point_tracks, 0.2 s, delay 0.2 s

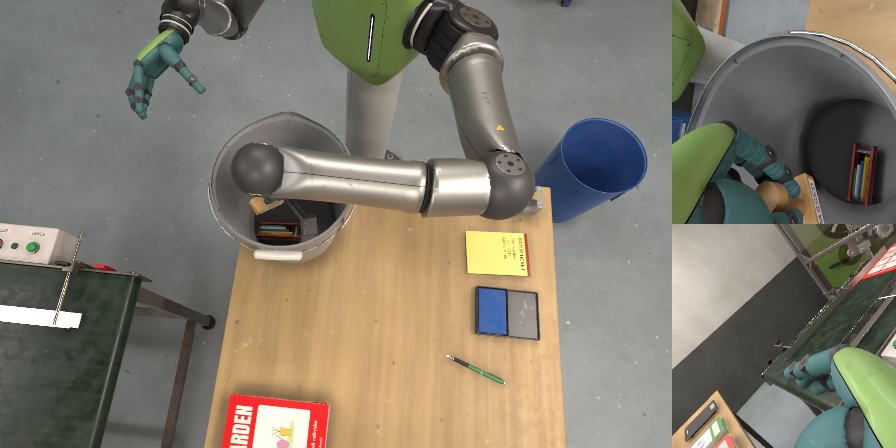R -316 -239 835, 41 91 -8, -90 39 -19, 96, tips 15 -12 123, 21 106 124, 4 106 125, -13 107 122, -28 104 102. L -115 -51 812, -44 35 83, -62 55 -56, 11, tips 14 -37 125, 21 -59 126, 4 -67 125, -11 -45 115, -27 -70 109. Camera 1027, 0 -32 -95
0: (145.0, 41.8, 0.845)
1: (198.0, 86.9, 0.846)
2: (138.6, 107.4, 0.824)
3: (0.015, -0.012, 0.123)
4: (0.021, 0.106, 0.124)
5: (0.004, 0.106, 0.125)
6: (-0.013, 0.107, 0.122)
7: (-0.028, 0.104, 0.102)
10: (296.6, 165.7, 0.713)
11: (266.8, 200.0, 0.803)
12: (278.7, 191.3, 0.821)
13: (0.014, -0.037, 0.125)
14: (0.021, -0.059, 0.126)
15: (0.004, -0.067, 0.125)
16: (-0.011, -0.045, 0.115)
17: (-0.027, -0.070, 0.109)

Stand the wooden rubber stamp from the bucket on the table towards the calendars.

0: (144.9, 41.8, 0.845)
1: (197.9, 86.9, 0.846)
2: (138.5, 107.3, 0.824)
10: (296.2, 165.6, 0.711)
11: (268.0, 199.2, 0.804)
12: (277.1, 192.4, 0.817)
13: (0.015, -0.043, 0.123)
14: (0.021, -0.055, 0.125)
15: (0.004, -0.068, 0.125)
16: (-0.011, -0.046, 0.115)
17: (-0.027, -0.071, 0.109)
